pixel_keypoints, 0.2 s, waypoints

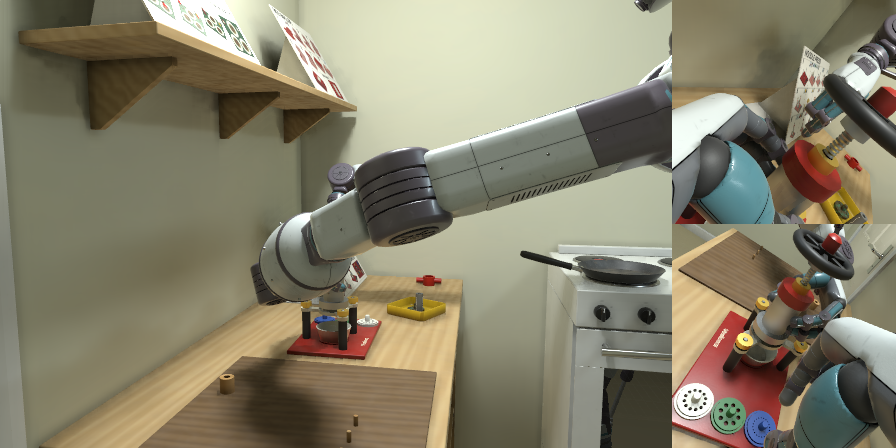R 5 108 1532, 1 99 12, -33 11 -94, 15, tips 22 33 153, 23 83 155, 9 54 93. L -12 145 1339, 78 27 56, 56 9 -82, 48, tips 20 -25 153, 33 -93 154, 9 -93 155. Base. Camera 457, -1 -99 -12

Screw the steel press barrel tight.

R501493500503555497500557502t500500500i500500500m500500500 L453573499504593495484584505t501509500i500489500m500490500 B500500500
